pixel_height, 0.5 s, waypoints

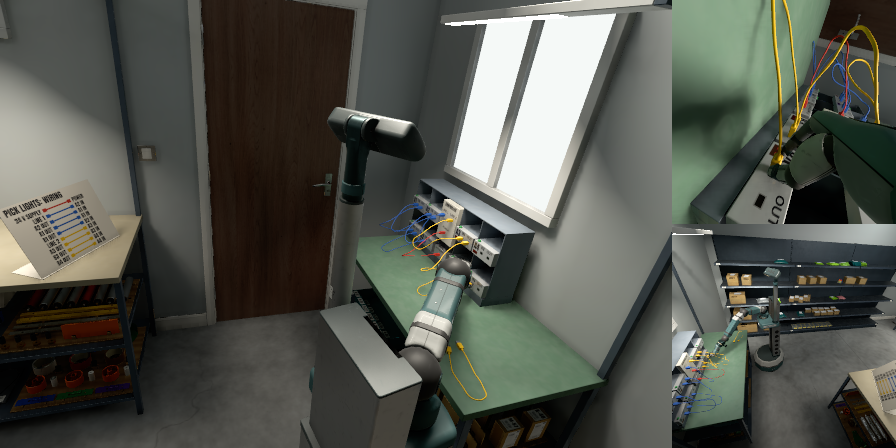R 657 844 1352, 82 47 33, -38 2 92, 3, tips 16 33 124, 16 56 125, 7 45 62. Base. Camera 918, 4 41 91, 100 -10 0

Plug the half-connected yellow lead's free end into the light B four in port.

R468282076500499500497t505539480i508464478m500500501 B500500500
